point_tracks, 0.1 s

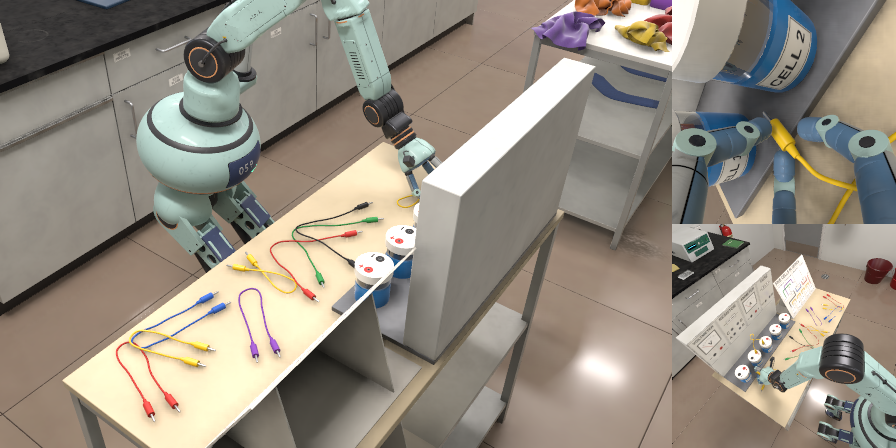R 254 -69 1669, 57 82 5, -54 32 78, 23, tips 0 -20 147, 18 11 147, -15 9 145. Base. Camera 984, 2 -79 -61
0: (413.0, 152.4, 1.662)
1: (447.0, 190.8, 1.652)
2: (435.2, 197.1, 1.686)
3: (0.000, -0.020, 0.147)
4: (0.018, 0.011, 0.147)
5: (-0.015, 0.009, 0.145)
base: (0.000, 0.000, 0.000)

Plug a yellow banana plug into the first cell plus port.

0: (413.2, 153.9, 1.664)
1: (445.4, 193.3, 1.658)
2: (436.7, 197.9, 1.683)
3: (0.000, -0.014, 0.145)
4: (0.010, 0.006, 0.143)
5: (-0.009, 0.005, 0.143)
